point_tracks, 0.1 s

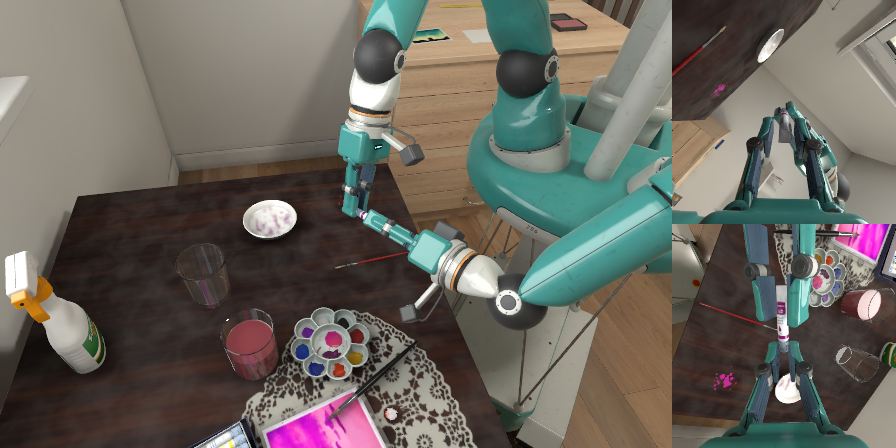R 32 -32 703, -12 87 48, -72 25 -65, 11. L 70 -1 674, -68 -42 59, -54 -26 -80, 26. Camera 640, 1 -70 -72
0: (365.6, 134.1, 0.646)
1: (360.5, 201.9, 0.713)
2: (347.9, 206.0, 0.693)
10: (441.5, 258.2, 0.603)
11: (372.2, 218.7, 0.655)
12: (385.4, 226.3, 0.693)

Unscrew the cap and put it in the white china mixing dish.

0: (365.8, 134.1, 0.646)
1: (358.5, 202.6, 0.709)
2: (350.3, 205.3, 0.696)
10: (441.5, 258.5, 0.602)
11: (372.8, 218.1, 0.655)
12: (384.7, 227.8, 0.692)
